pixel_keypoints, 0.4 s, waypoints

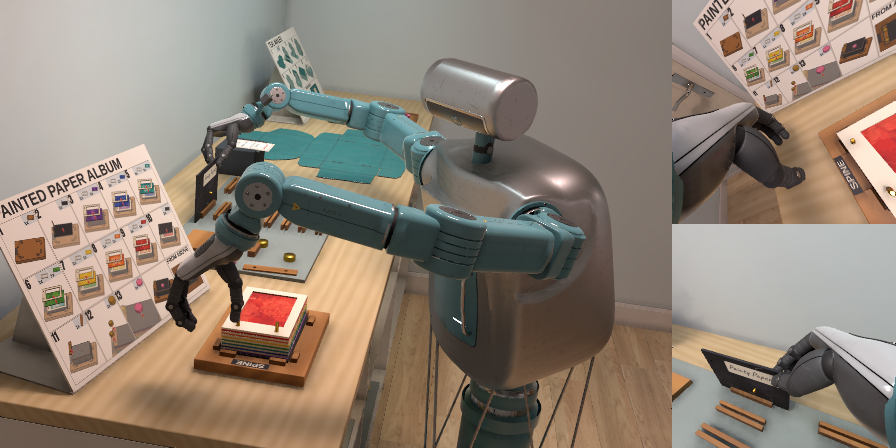R -287 -150 2026, -17 93 -32, -98 -13 13, 0, tips 15 40 124, 22 53 125, 5 53 125. L -185 139 1271, 12 93 36, 99 -12 -3, 50, tips 15 -14 124, 21 -79 125, 4 -79 125. Base. Camera 717, 9 -93 -35

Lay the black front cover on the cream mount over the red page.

R390336499t505536480i497476487m500489494 L362527500397634500354641500t500500500i500500500m500500500 B500500500
